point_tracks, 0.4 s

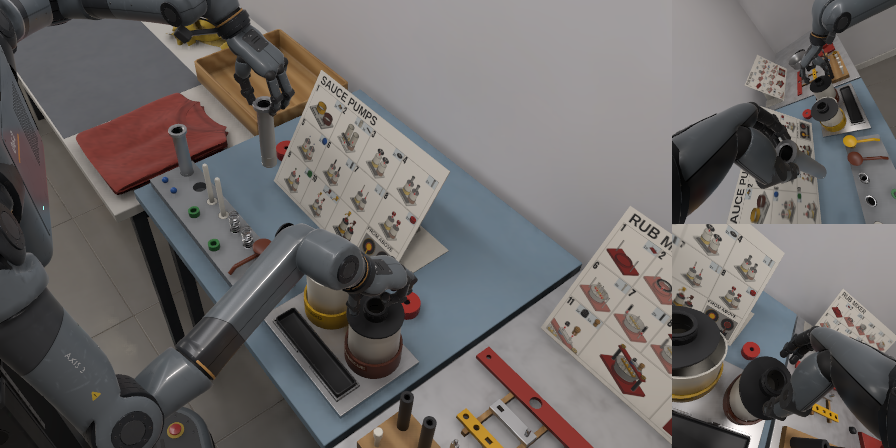R 71 130 1122, -2 66 75, 87 -36 34, 70, tips 17 3 124, 27 90 125, 6 90 124, -13 40 66. L -135 -227 1208, 0 67 74, -88 -35 32, 33, tips 17 -21 123, 26 -71 125, 6 -71 124, -14 -43 56. Base. Camera 1967, 0 -68 -74
0: (380.9, 255.0, 1.032)
1: (353.5, 308.6, 1.107)
2: (397.5, 287.5, 1.137)
3: (0.017, 0.003, 0.124)
4: (0.027, 0.090, 0.125)
5: (0.006, 0.090, 0.124)
6: (-0.013, 0.040, 0.066)
10: (256.9, 44.9, 1.119)
11: (250.7, 97.3, 1.216)
12: (274.8, 105.5, 1.199)
13: (0.017, -0.021, 0.123)
14: (0.026, -0.071, 0.125)
15: (0.006, -0.071, 0.124)
16: (-0.014, -0.043, 0.056)
base: (0.000, 0.000, 0.000)

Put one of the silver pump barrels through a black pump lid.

0: (381.5, 245.8, 1.016)
1: (353.6, 300.8, 1.091)
2: (398.2, 279.7, 1.122)
6: (-0.013, 0.041, 0.066)
10: (256.7, 44.7, 1.118)
11: (253.9, 98.2, 1.213)
12: (271.3, 104.2, 1.201)
13: (0.021, -0.046, 0.116)
14: (0.025, -0.057, 0.121)
15: (0.006, -0.059, 0.120)
16: (-0.013, -0.043, 0.056)
